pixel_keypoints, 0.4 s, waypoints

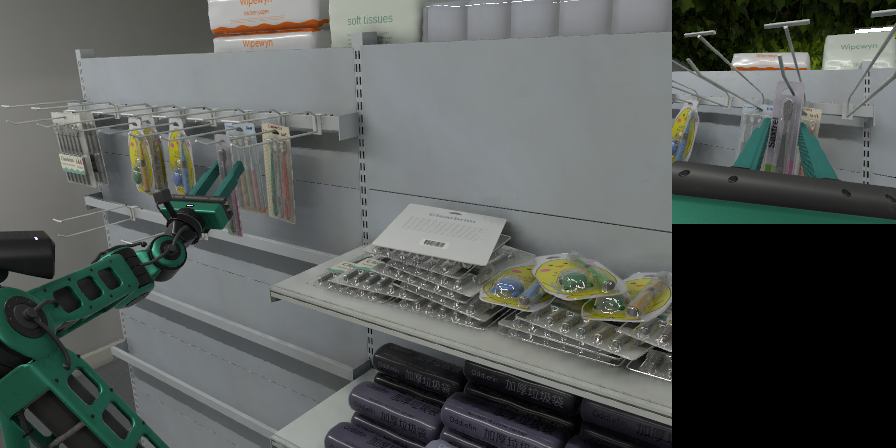R -231 -120 1347, 32 -67 67, 92 6 -39, 42. Camera 464, -6 -96 -29

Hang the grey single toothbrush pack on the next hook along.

R369470504376416510414417499
